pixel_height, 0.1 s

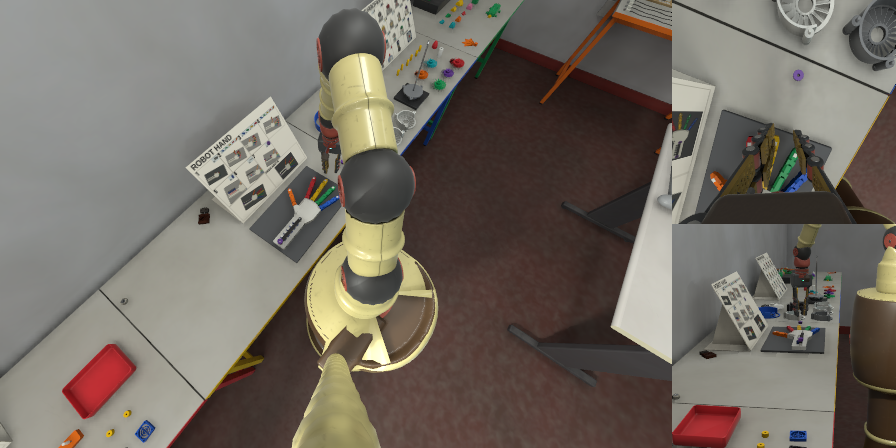R -18 887 653, -1 100 0, 98 1 -21, 29. Camera 971, 0 91 40, 100 0 0

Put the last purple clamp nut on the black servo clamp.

R336159080500504499500
